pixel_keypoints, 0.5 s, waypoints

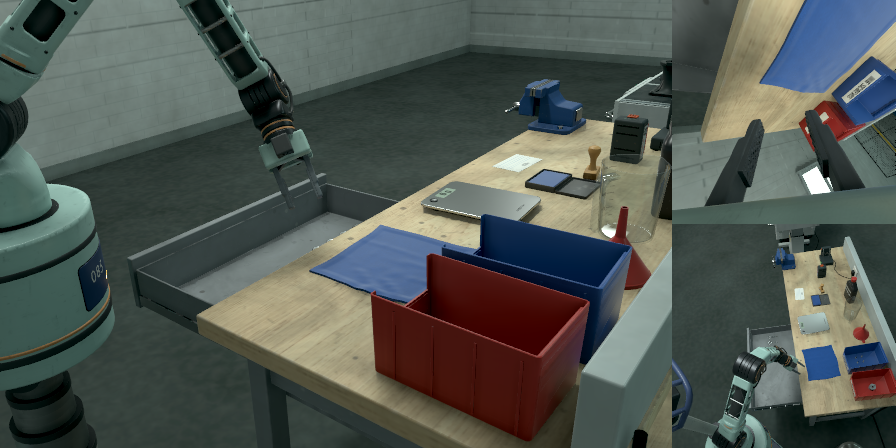R -55 -38 1162, 36 90 -23, 92 -38 -3, 43. Camera 701, -4 -91 -41

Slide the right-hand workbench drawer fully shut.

R414378600426463602448441594
